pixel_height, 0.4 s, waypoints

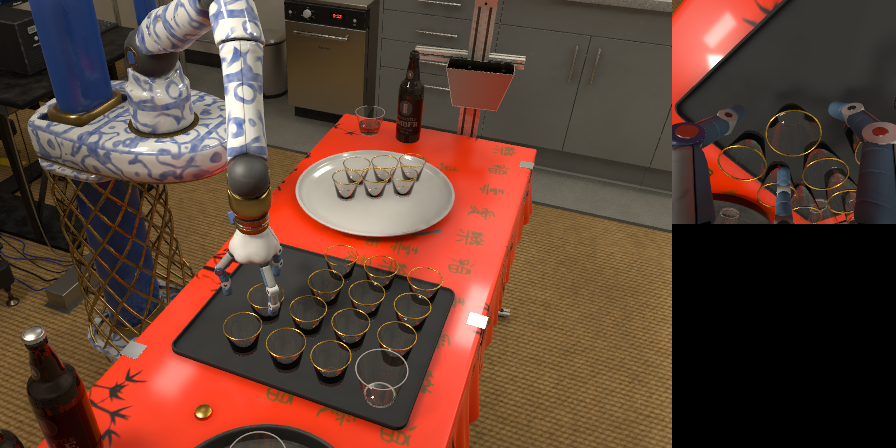R -143 786 879, 0 100 0, 100 0 3, 106, tips 0 -56 146, 55 31 147, -55 31 147. Base. Camera 865, 1 58 81, 100 -1 0

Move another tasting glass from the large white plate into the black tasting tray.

R288237101500546500495t500499500i495498500m504498500
